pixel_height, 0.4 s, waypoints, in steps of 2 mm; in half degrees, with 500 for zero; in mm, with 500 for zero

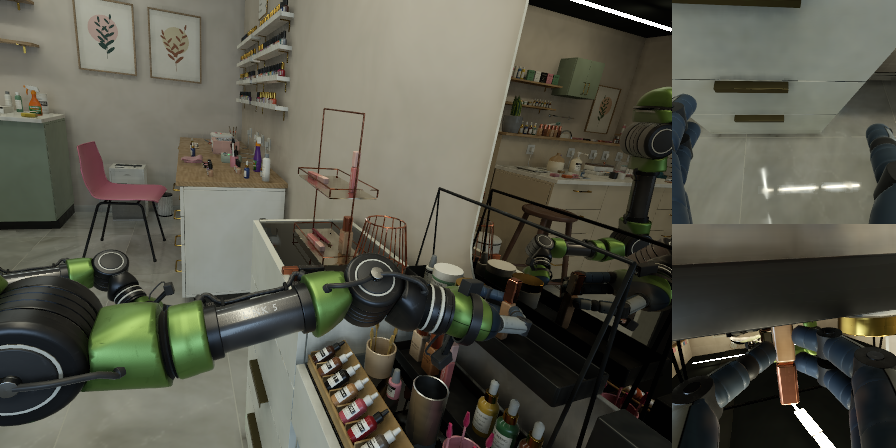R 282 259 486, 79 19 57, -58 -1 81, 11, tips 0 -14 145, 12 14 146, -12 14 146. L -294 556 751, 72 65 23, 29 2 -96, 126, tips 0 75 145, 12 -74 147, -12 -74 147. Camera 1231, 3 30 95, 99 -11 0

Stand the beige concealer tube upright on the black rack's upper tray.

R503308485500500500507t500496500i500504500m500504500 L188336337
